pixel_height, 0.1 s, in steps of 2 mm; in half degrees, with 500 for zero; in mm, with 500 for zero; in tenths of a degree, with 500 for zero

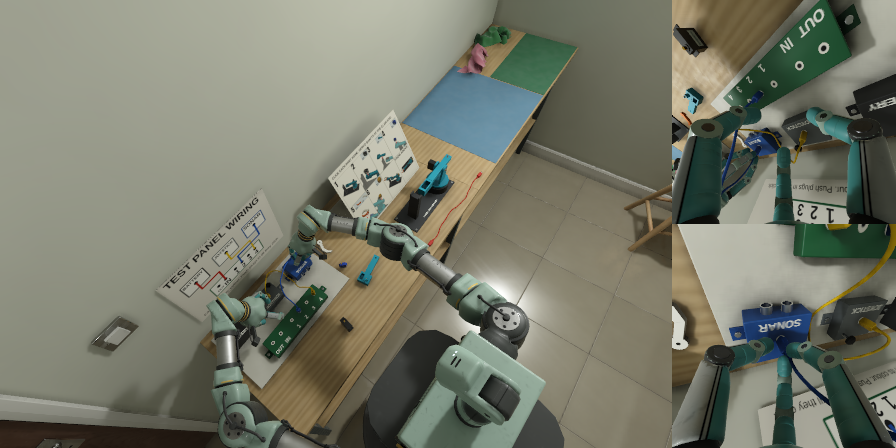R -262 1168 579, -36 92 -13, -86 -38 -34, 14, tips 0 -22 146, 8 7 147, -10 7 148. L -333 1117 362, 26 93 26, -66 37 -65, 59, tips 0 38 147, 32 -19 147, -32 -19 147. Base. Camera 2069, -9 85 52, 99 10 0

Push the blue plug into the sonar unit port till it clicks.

R298260443500500499486t500500500i489493495m512492495 L269312476500500500499t500501500i500500500m500500500 B500500500
